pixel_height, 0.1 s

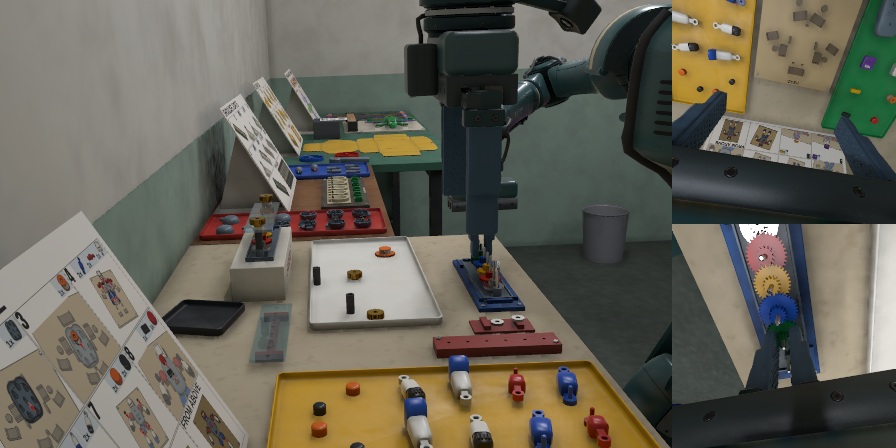R 239 373 1192, 0 100 0, -100 0 -3, 12. L 94 124 527, 0 100 0, -1 0 -100, 110. Base. Camera 429, -1 26 97, 100 4 0

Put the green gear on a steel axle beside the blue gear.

R480247056500500500514 L466196305 B500500500
